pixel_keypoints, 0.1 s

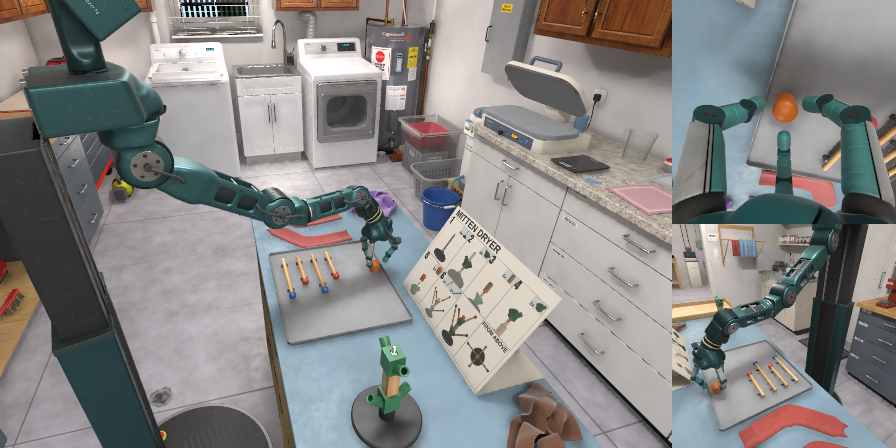R 127 114 1327, -1 86 52, -100 4 -9, 50, tips 0 -34 152, 29 17 152, -29 17 152. Base. Camera 834, 1 -85 -52

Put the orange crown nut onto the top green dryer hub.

R540508503548554503527555504t500501500i500500500m500500500 B500500500
